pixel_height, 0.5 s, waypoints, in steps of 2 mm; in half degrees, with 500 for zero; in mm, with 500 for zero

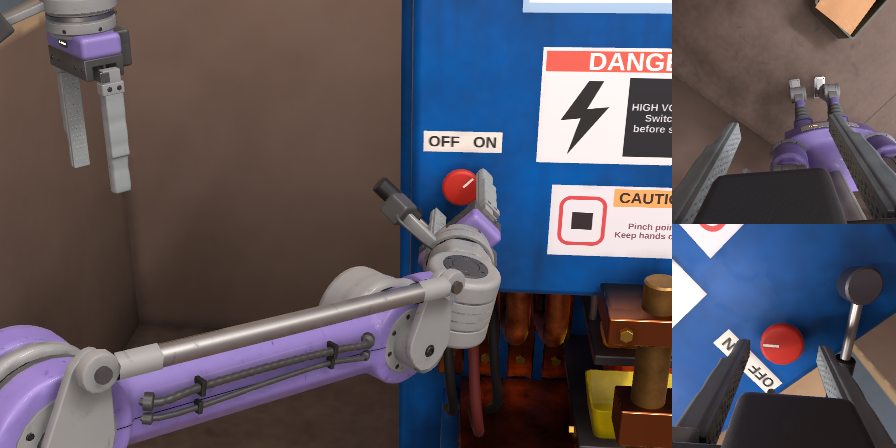R 133 448 1057, 13 0 99, -70 70 9, 60. L -242 353 935, 0 100 0, 61 0 -79, 80. Camera 1695, -1 41 91, 100 2 0

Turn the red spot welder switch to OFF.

R460188624
